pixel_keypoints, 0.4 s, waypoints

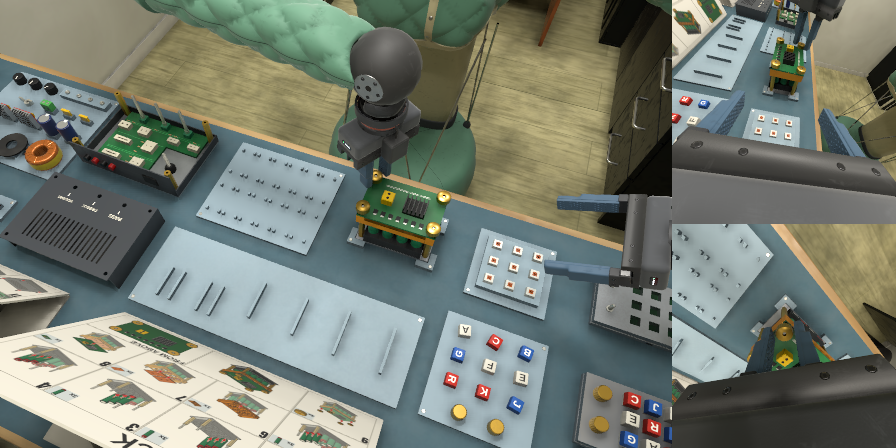R 62 -79 749, 2 51 86, 81 -51 29, 27. L 301 13 642, -84 -8 53, 38 -80 48, 96. Base. Camera 698, -1 -52 -86

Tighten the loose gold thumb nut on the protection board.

R543343500534428506543418495 L830527500 B500500500
